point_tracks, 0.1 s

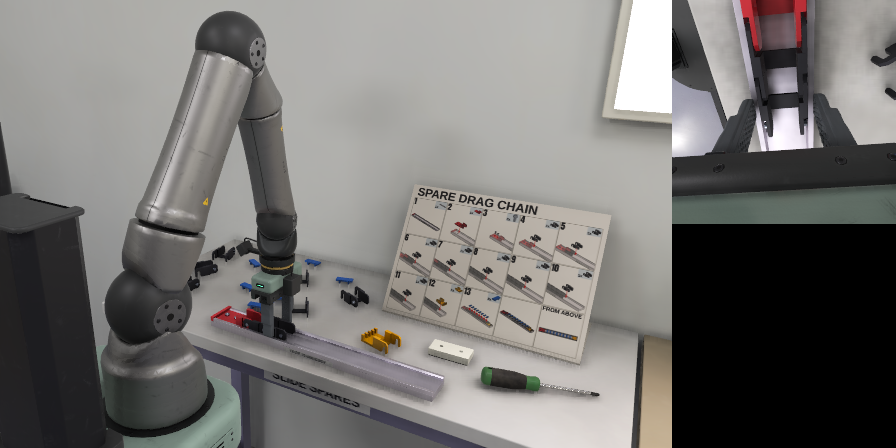R -118 202 1150, -2 95 32, 49 -27 83, 54. Base. Camera 603, 2 -95 -32
0: (276.3, 268.1, 1.111)
1: (266.0, 330.4, 1.119)
2: (287.2, 315.2, 1.180)
base: (0.000, 0.000, 0.000)

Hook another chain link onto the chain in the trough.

0: (276.7, 266.2, 1.110)
1: (266.4, 328.5, 1.118)
2: (287.6, 313.4, 1.179)
